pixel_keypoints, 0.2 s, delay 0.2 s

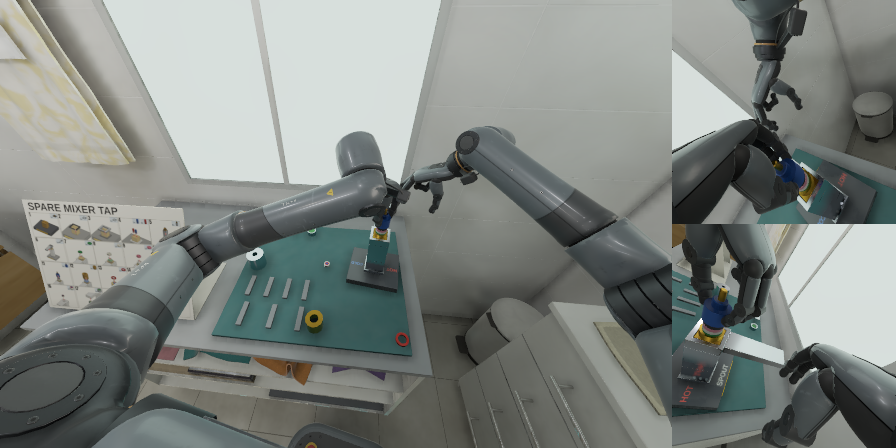R 239 -61 649, 0 74 68, -78 -42 46, 65, tips 17 6 123, 27 87 125, 6 88 124, -13 41 67. L 118 -17 561, 1 73 68, -61 55 -58, 25, tips 17 -25 123, 25 -68 124, 6 -65 123, -14 -43 57. Base. Head 15 43. Camera 598, 0 -74 -68

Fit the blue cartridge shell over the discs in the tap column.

R593411500596477497566458503t500500500i500500500m500500500r500500499 L552429510542496516548487501t502483495i499511497m500506498r500500500 B500500500
